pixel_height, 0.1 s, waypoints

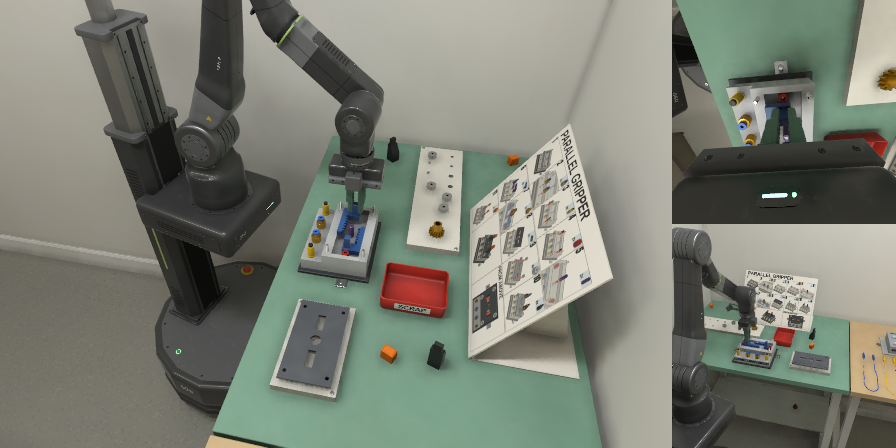R 40 687 799, 0 100 0, 98 0 -21, 11. Base. Camera 774, 0 68 73, 100 1 0

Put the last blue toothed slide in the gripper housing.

R354206086500500500489 B500500500
